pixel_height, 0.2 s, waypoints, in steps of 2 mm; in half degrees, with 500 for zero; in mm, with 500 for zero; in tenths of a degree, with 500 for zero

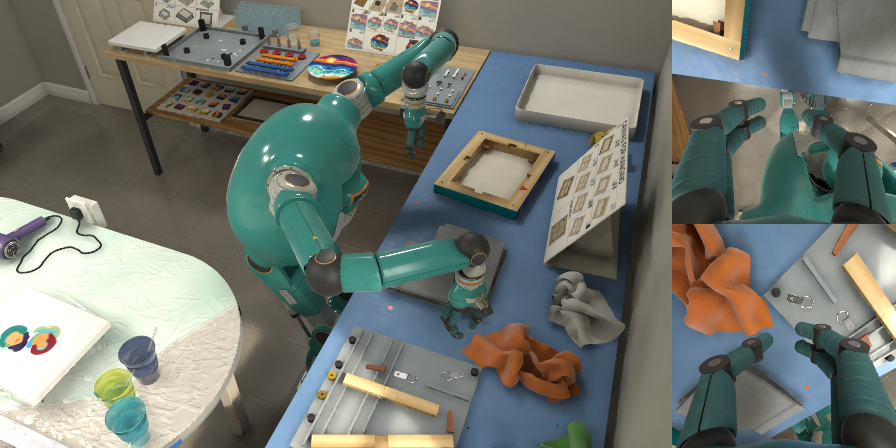R 225 1084 830, 1 100 -8, -90 -3 -43, 24, tips 0 -21 145, 12 20 146, -12 20 147. L 163 975 1395, 1 100 0, -34 1 -94, 40, tips 0 29 146, 12 -28 147, -12 -28 147. Base. Camera 2027, -4 67 74, 100 7 0

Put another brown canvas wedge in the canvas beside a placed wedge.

R464328471500501500499t500501500i500499500m500499500 L413147526500500500501t500500500i500500500m500500500 B500500500
